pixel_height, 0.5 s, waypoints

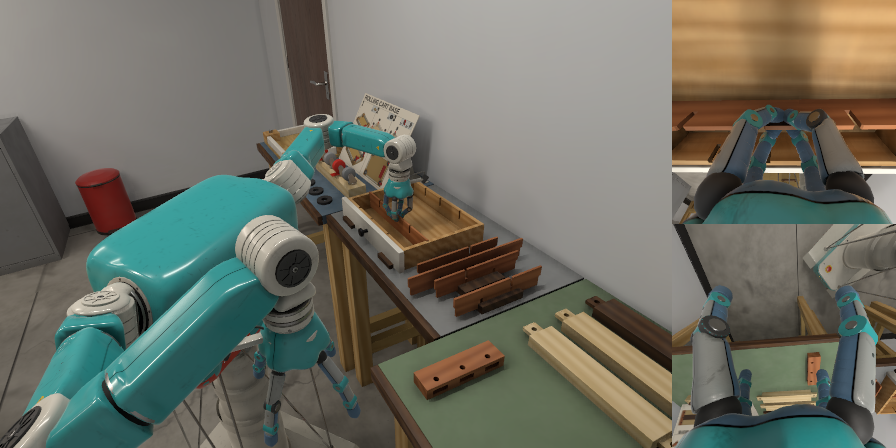R -87 461 373, 0 100 0, 47 0 88, 126, tips 0 -73 123, 72 0 123, 0 72 123, -72 0 123. L 125 648 1129, -5 100 0, 92 5 -40, 5, tips 0 7 122, 8 0 123, 0 -11 122, -10 0 123. Base. Camera 710, -5 50 86, 100 10 0

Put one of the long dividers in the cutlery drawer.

R302388249 L397218053500500500495t499472478i461499457m498540457r541499457
